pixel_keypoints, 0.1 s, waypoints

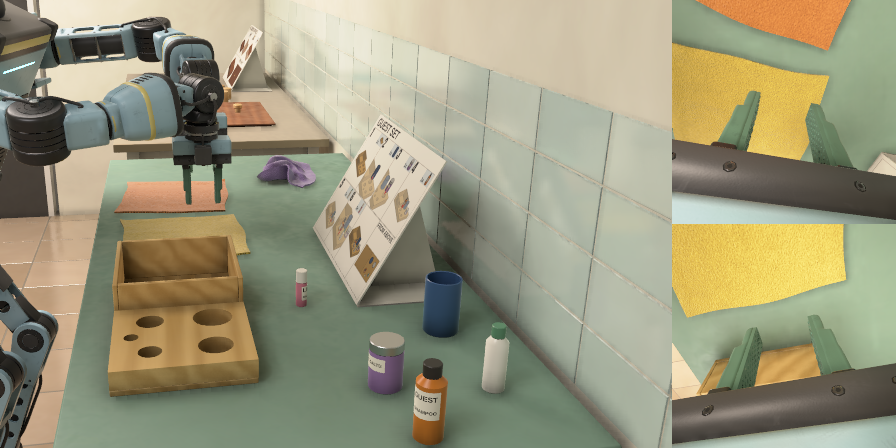R -266 -54 1547, -3 94 33, 97 -5 23, 46. L -308 -133 1784, -3 94 33, 97 -5 23, 46. Base. Camera 1391, 2 -95 -33

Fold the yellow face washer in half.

R392404525377490525409487524 L382367512397441511368442512 B500500500
